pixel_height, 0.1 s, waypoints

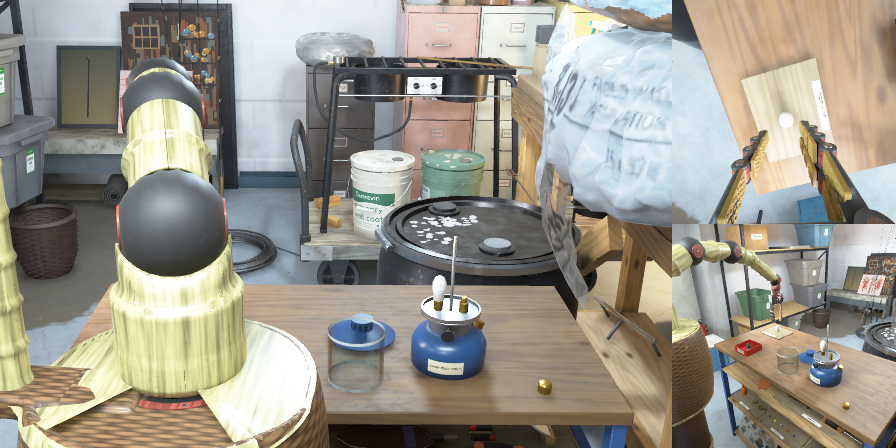R -371 705 1623, 0 100 0, -21 0 -98, 48. Camera 810, 0 35 94, 100 -1 0

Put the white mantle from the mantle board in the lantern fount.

R174273085500500500500
